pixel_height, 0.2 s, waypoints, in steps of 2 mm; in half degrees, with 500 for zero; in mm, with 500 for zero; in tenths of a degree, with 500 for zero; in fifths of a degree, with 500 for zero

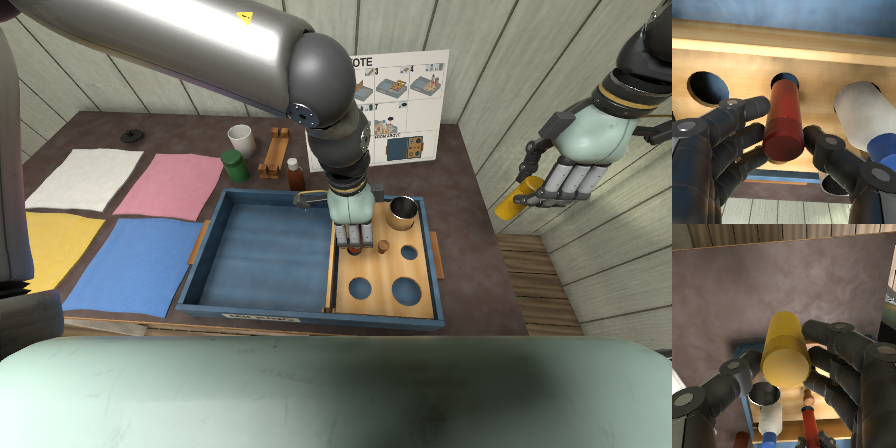R 333 311 268, 0 100 0, -6 0 -100, 33, tips 0 -25 145, 23 23 146, 0 26 147, -23 22 146. L 44 421 245, 17 98 -1, 6 0 100, 27, tips 0 23 145, 23 -19 147, 0 -22 147, -23 -19 147. Base. Head 0 58. Camera 1367, 0 85 53, 100 0 0

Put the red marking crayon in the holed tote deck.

R530185528500500500496t500502499i500499500m500498500r500499500 L356231470500500500485t500498500i500500500m500503499r500500500 B500500500
